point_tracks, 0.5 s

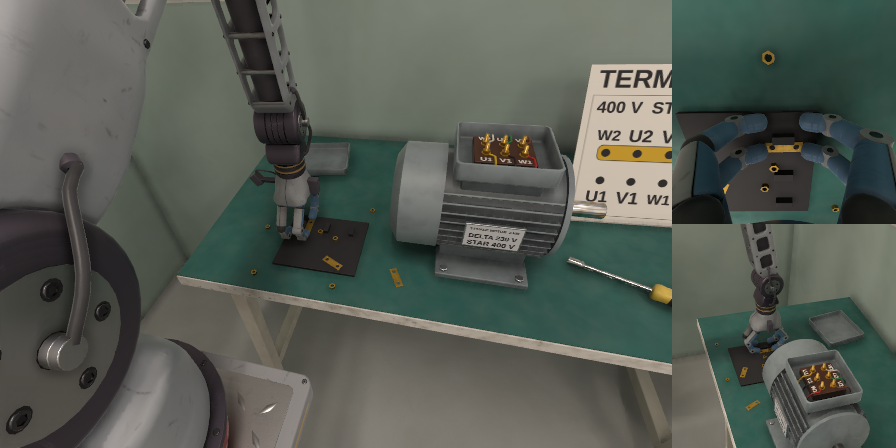R -76 6 783, 8 73 68, 24 -68 70, 31, tips 18 -24 131, 18 23 130, -18 26 131, -18 -26 131. Base. Camera 535, -7 -73 -68
0: (292.2, 182.1, 0.701)
1: (297.3, 233.8, 0.765)
2: (304.3, 218.2, 0.801)
3: (0.018, -0.024, 0.131)
4: (0.018, 0.023, 0.130)
5: (-0.018, 0.026, 0.131)
6: (-0.018, -0.026, 0.131)
base: (0.000, 0.000, 0.000)

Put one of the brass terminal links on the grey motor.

0: (292.3, 182.7, 0.702)
1: (298.2, 232.2, 0.770)
2: (303.4, 220.7, 0.796)
3: (0.018, -0.020, 0.131)
4: (0.018, 0.014, 0.130)
6: (-0.018, -0.026, 0.130)
